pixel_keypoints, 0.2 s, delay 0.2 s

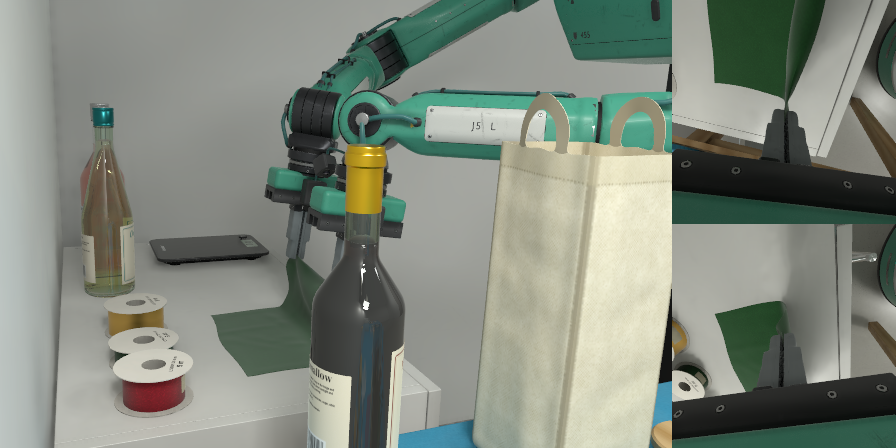R -62 40 963, -17 97 15, 91 10 40, 2. L 9 80 792, -17 97 15, 91 10 40, 2. Camera 341, 4 -98 -21

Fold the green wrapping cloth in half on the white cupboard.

R464416494443532494455534492 L514447493501589490488587492
